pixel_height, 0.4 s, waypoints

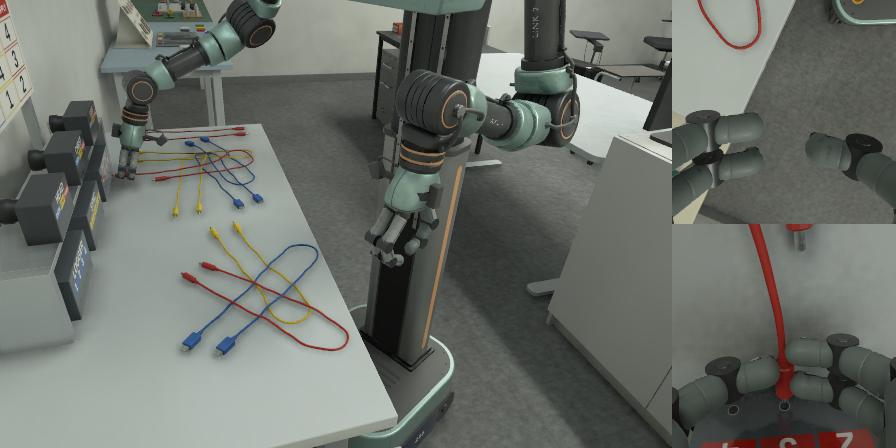R -517 563 1087, -26 95 -15, 33 -6 -94, 4, tips 0 -11 130, 12 9 130, -12 11 132. L 116 411 569, -6 100 -6, 75 9 66, 23, tips 0 21 130, 12 -20 131, -12 -20 131. Base. Camera 580, 2 53 85, 100 -5 0

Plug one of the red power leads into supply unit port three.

R120176018501500499496t500514491i500490494m500487493 L399256169500500500499t500500500i500500500m500500500 B500500500
